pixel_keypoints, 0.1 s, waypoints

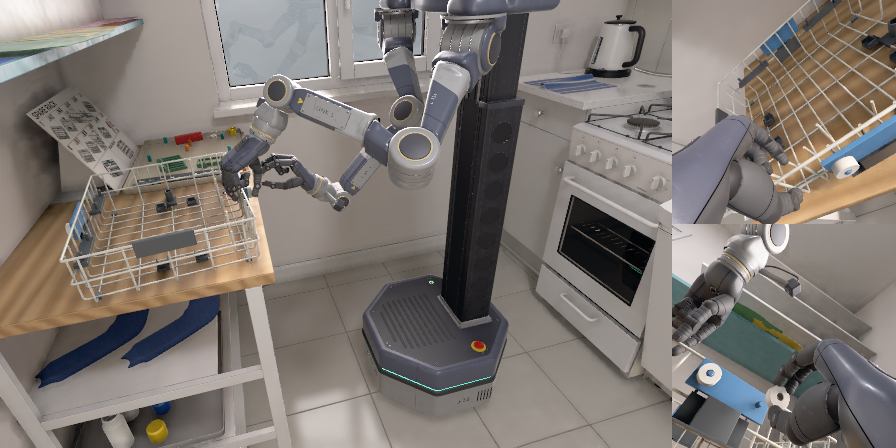R -185 -124 1082, -93 23 -28, -6 -87 -50, 20, tips 15 32 123, 23 67 125, 6 66 124, -10 43 56, -22 42 51. L -206 -69 931, 6 86 50, 93 -22 28, 17, tips 15 -25 124, 15 -69 125, 6 -43 74, -10 -40 67, -22 -39 60. Base. Camera 1328, -6 -86 -50

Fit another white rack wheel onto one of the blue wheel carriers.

R472415500430435497428422504t501513496i499493498m500495498r500500500l501499500 L399376500415451499402455501t500496500i500504500m500500500r500500499l500500500 B499500500
